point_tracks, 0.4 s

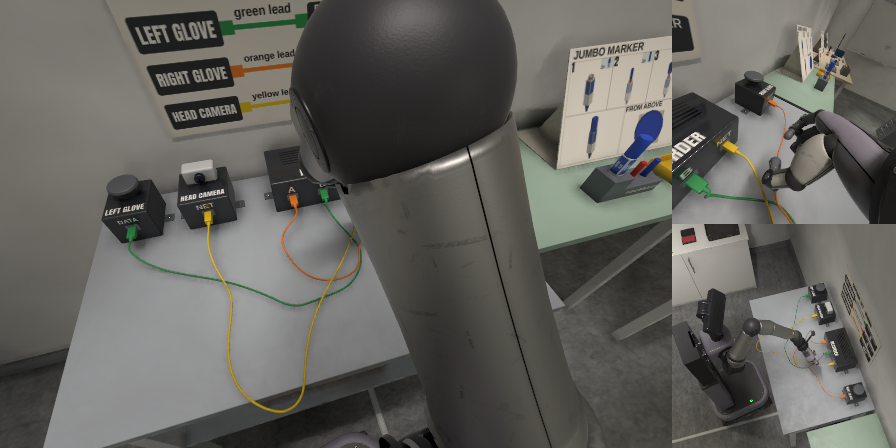R 51 -86 613, -13 20 97, 96 -21 17, 19, tips 14 17 90, 14 61 91, 5 36 62, -8 34 55. Base. Head -26 50. Camera 569, 0 -65 -76
0: (376.6, 154.4, 0.497)
1: (351.4, 181.1, 0.610)
2: (370.0, 177.6, 0.617)
3: (0.014, 0.017, 0.090)
4: (0.014, 0.061, 0.091)
5: (0.005, 0.036, 0.062)
6: (-0.008, 0.034, 0.055)
base: (0.000, 0.000, 0.000)
head: (-0.459, 0.867)

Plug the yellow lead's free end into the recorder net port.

done
